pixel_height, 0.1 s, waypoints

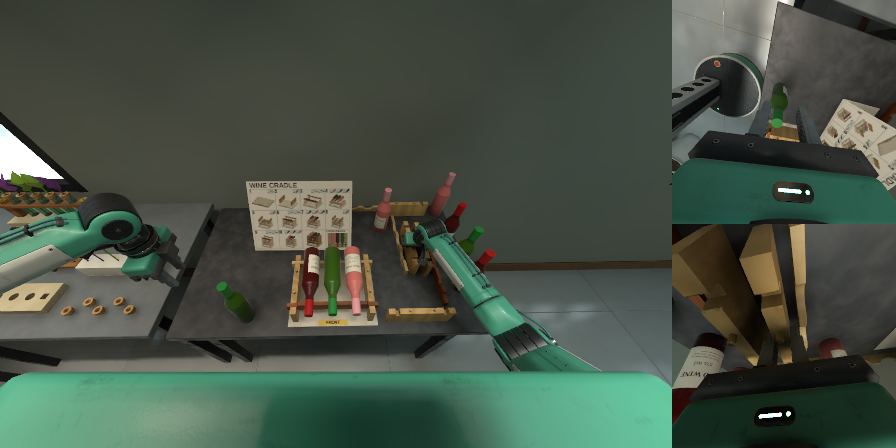R 311 766 540, -1 92 39, -100 0 -2, 18. L -398 504 268, 0 100 0, -10 0 99, 37. Base. Head 0 49. Camera 827, 0 76 65, 100 0 0

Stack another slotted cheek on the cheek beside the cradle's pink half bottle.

R410243071500500499483 L175273323 B500500500 E503503
